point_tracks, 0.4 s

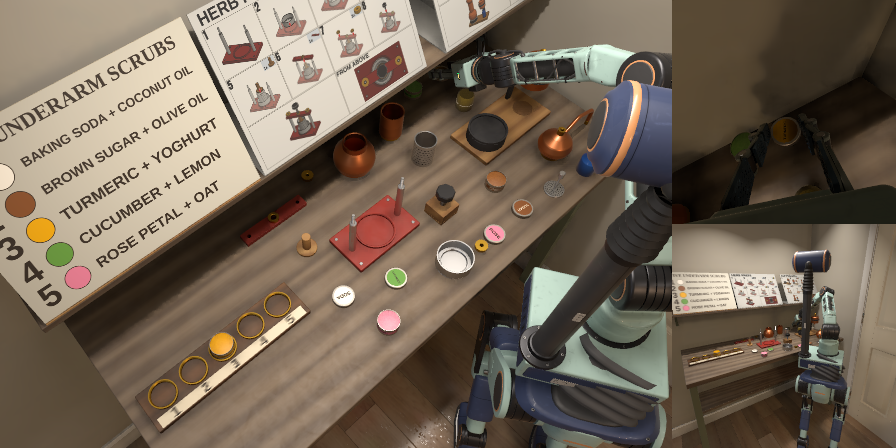R 289 -414 1569, -34 -24 91, 90 -38 23, 50. Base. Camera 1174, 0 -53 -85
0: (467.1, 68.8, 1.459)
1: (431.5, 72.8, 1.560)
2: (453.8, 64.6, 1.577)
base: (0.000, 0.000, 0.000)

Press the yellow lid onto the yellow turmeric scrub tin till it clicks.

0: (467.8, 66.7, 1.449)
1: (433.5, 70.5, 1.551)
2: (453.1, 63.2, 1.565)
